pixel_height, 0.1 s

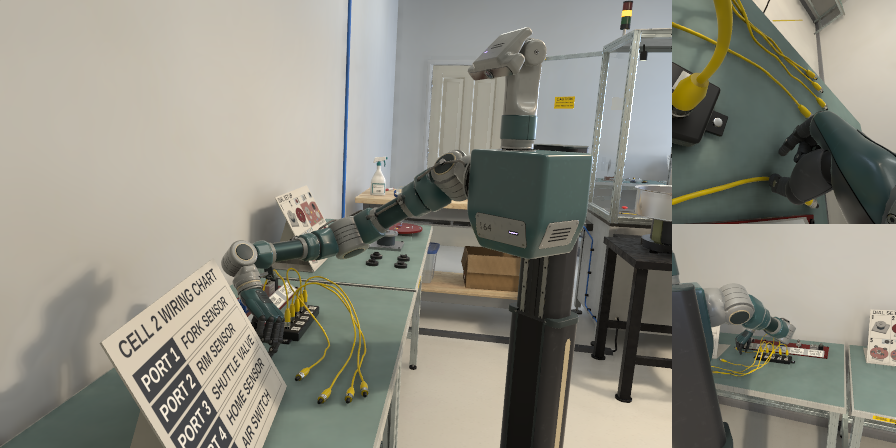R -153 518 1168, -14 97 -22, 85 0 -53, 15, tips 14 25 124, 16 67 126, 6 44 74, -10 40 66, -21 39 60. Base. Camera 535, 1 18 98, 100 -3 0

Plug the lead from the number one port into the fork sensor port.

R272350016500500499498t501502500i500500500r500500500l500500500
